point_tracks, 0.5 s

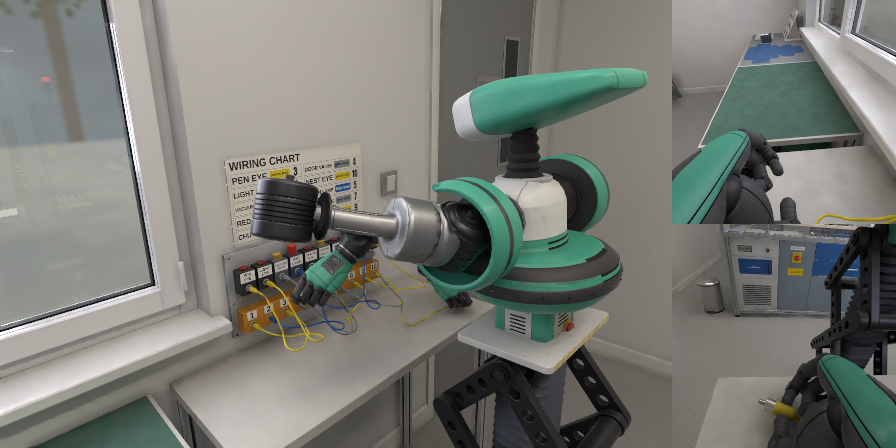R 429 268 1395, 53 74 41, 36 24 -90, 2, tips 18 33 107, 19 58 108, 6 44 67, -10 40 60, -21 40 54. L -73 172 954, -40 76 52, 56 -25 79, 14, tips 17 -26 106, 18 -68 108, 7 -44 75, -10 -40 66, -22 -39 59. Base. Camera 666, -5 -96 -27
0: (448.3, 278.5, 1.346)
1: (461.3, 301.9, 1.405)
2: (465.6, 304.6, 1.385)
3: (0.018, 0.033, 0.107)
4: (0.019, 0.058, 0.108)
5: (0.006, 0.044, 0.067)
6: (-0.010, 0.040, 0.060)
7: (-0.021, 0.040, 0.054)
10: (323.5, 261.0, 0.892)
11: (307.8, 295.4, 0.968)
12: (298.5, 301.3, 0.940)
13: (0.017, -0.026, 0.106)
14: (0.018, -0.068, 0.108)
15: (0.007, -0.044, 0.075)
16: (-0.010, -0.040, 0.066)
17: (-0.022, -0.039, 0.059)
base: (0.000, 0.000, 0.000)

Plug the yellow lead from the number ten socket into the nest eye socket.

0: (443.8, 268.6, 1.317)
1: (455.3, 292.2, 1.382)
2: (459.7, 294.4, 1.365)
3: (0.019, 0.037, 0.105)
4: (0.020, 0.053, 0.105)
5: (0.006, 0.045, 0.064)
6: (-0.010, 0.040, 0.058)
7: (-0.021, 0.041, 0.052)
10: (323.4, 261.1, 0.892)
11: (307.8, 295.5, 0.967)
12: (298.5, 301.4, 0.940)
13: (0.017, -0.027, 0.106)
15: (0.006, -0.044, 0.075)
17: (-0.021, -0.039, 0.059)
